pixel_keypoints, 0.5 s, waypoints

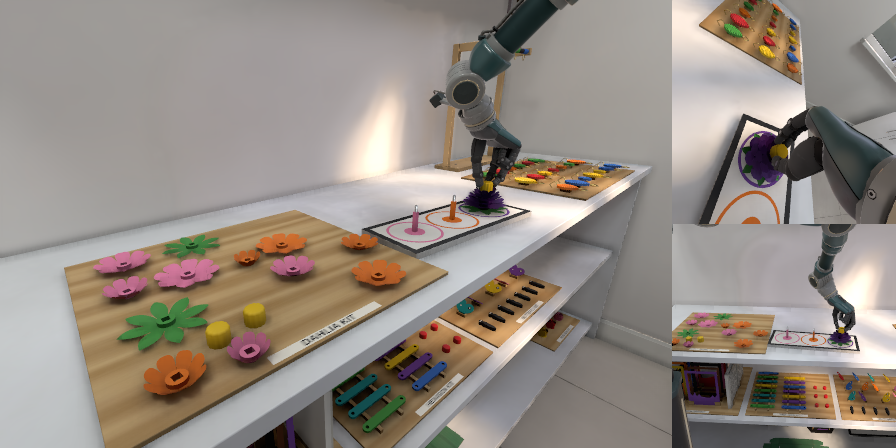R 334 -97 768, 1 94 34, 92 -14 36, 18, tips 15 28 124, 24 59 125, 6 62 126, -11 43 56, -22 42 51. Base. Camera 261, -2 -94 -35

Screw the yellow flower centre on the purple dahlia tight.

R657349500643433509653433492t502515496i499494498m500491497r500500500l501499501 B500500500
